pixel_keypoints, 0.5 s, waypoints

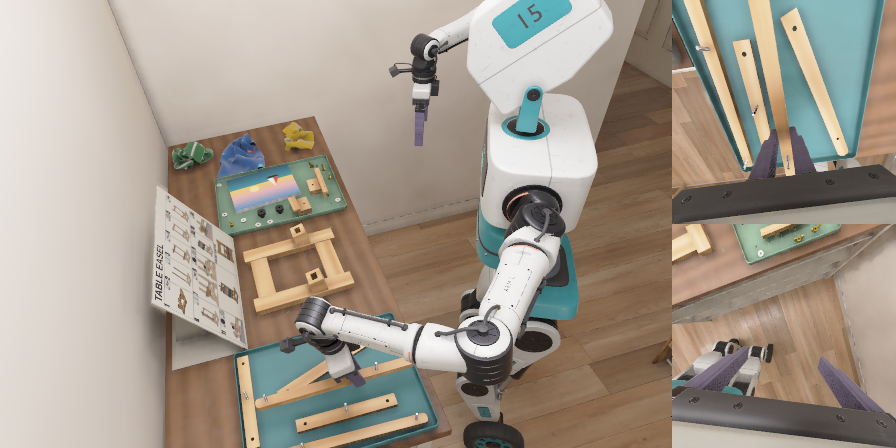R 263 -293 1455, 9 72 69, 23 -69 69, 128. L 47 337 1048, 33 64 70, -25 -65 72, 21. Base. Camera 1042, -9 -72 -69

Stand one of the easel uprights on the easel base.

R585305500 L521546469509598459511609473
